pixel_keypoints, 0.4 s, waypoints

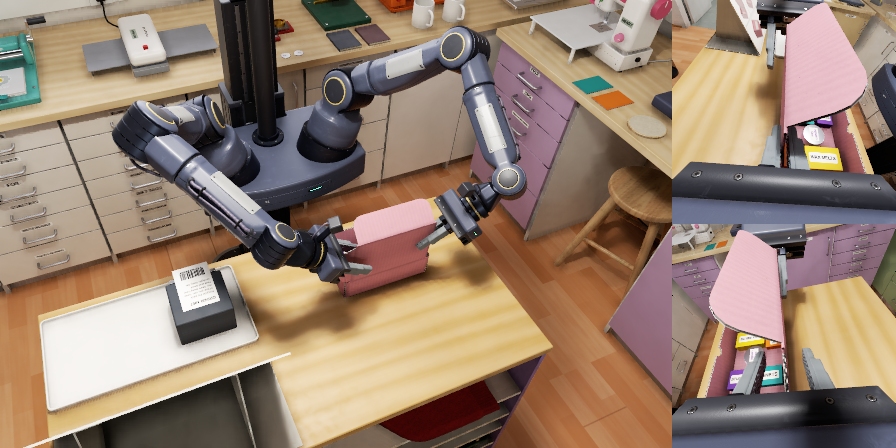R 50 73 1188, 72 15 67, 37 74 -56, 46. L 183 38 1233, -80 56 23, -36 -74 57, 7. Base. Camera 1051, 2 -69 -73

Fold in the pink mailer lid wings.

R440559465482549467493587466 L628480503580522502584533505 B500500500
